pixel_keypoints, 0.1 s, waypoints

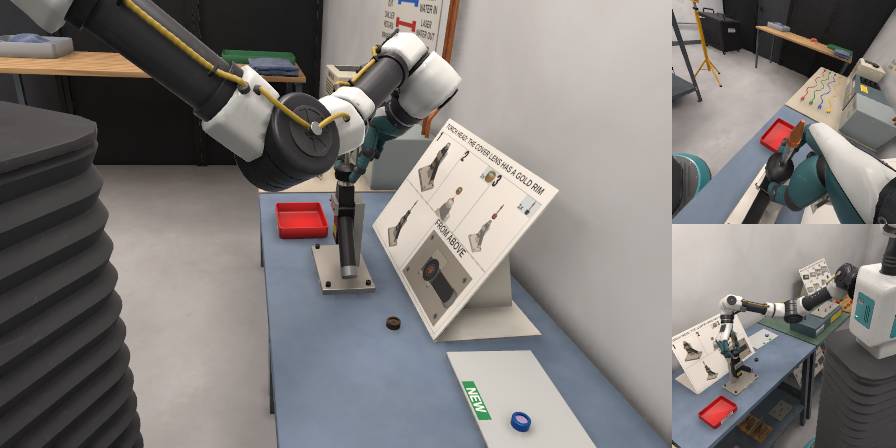R 23 -99 902, -41 87 27, -35 -42 84, 43, tips 15 18 124, 24 76 126, 7 76 125, -10 41 65, -22 39 59. Base. Camera 507, 6 -90 -43

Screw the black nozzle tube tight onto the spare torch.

R535326510519426506502411496t500501500i501500500m500499500r500500500l500500500 B500500500
